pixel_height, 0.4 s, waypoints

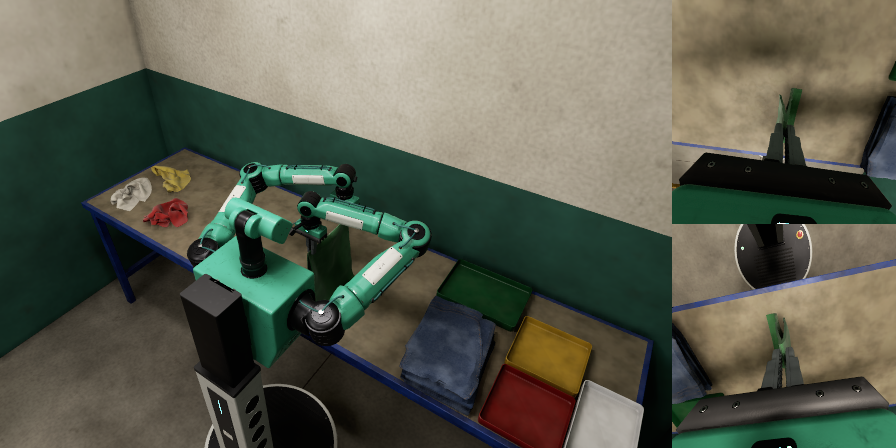R -89 1153 1273, 0 100 -1, -82 1 57, 7. L 33 1152 1448, 1 100 0, 82 -1 -58, 4. Base. Camera 1470, 0 63 78, 100 0 0

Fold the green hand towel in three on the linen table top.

R303248303501500500501 L336219303500500500496 B500500500
